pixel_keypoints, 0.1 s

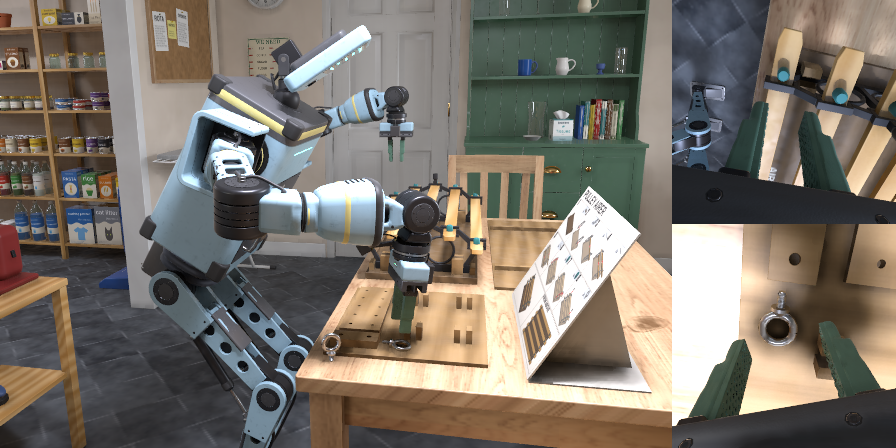R 122 179 1121, -10 97 22, -13 -23 96, 54. L 209 -228 2072, 2 97 23, 98 3 -22, 26. Base. Camera 1250, -2 -97 -23

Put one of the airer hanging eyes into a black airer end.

R571562498567665497558643498 L559348500 B500500500
